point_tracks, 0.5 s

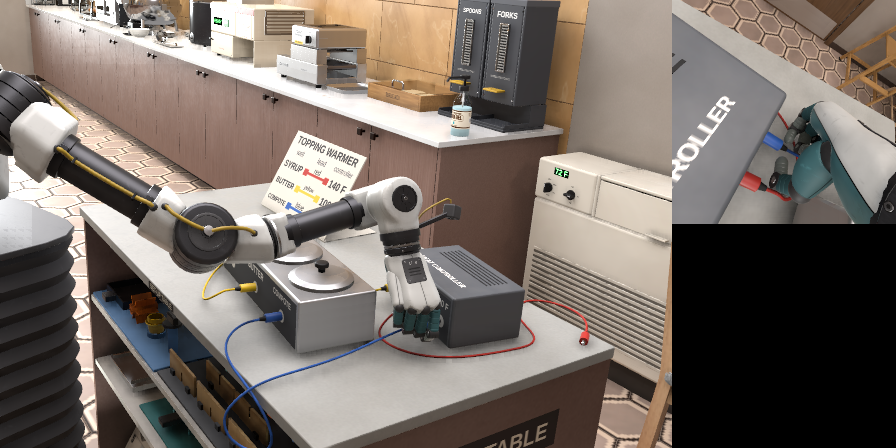R 131 178 1261, -8 82 57, 36 55 -75, 10, tips 17 29 106, 17 65 108, 7 43 74, -10 41 66, -22 39 59. Base. Camera 600, 5 -94 -33
0: (424.3, 273.3, 1.193)
1: (410.2, 324.1, 1.272)
2: (418.0, 335.8, 1.250)
3: (0.017, 0.029, 0.106)
4: (0.017, 0.065, 0.108)
5: (0.007, 0.043, 0.074)
6: (-0.010, 0.041, 0.066)
7: (-0.022, 0.039, 0.059)
base: (0.000, 0.000, 0.000)

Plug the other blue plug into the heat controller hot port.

0: (424.7, 273.6, 1.193)
1: (411.3, 326.1, 1.268)
2: (417.0, 334.6, 1.252)
3: (0.017, 0.034, 0.106)
4: (0.018, 0.058, 0.108)
5: (0.006, 0.043, 0.074)
7: (-0.021, 0.039, 0.059)
